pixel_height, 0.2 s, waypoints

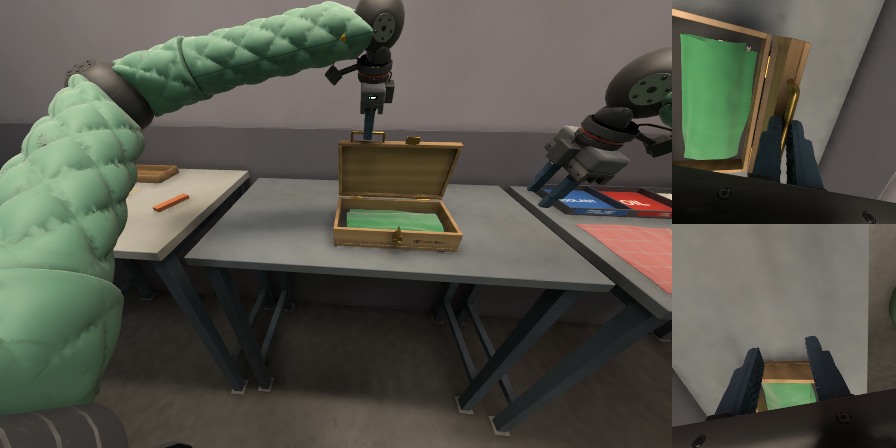R 434 218 428, -7 96 27, -9 26 -96, 40. L 79 129 589, 2 95 31, 8 -31 95, 7. Head 16 34. Camera 379, 0 57 82, 100 0 0

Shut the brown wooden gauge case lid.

R540193162500500500500 L367135247500500500499 E499500
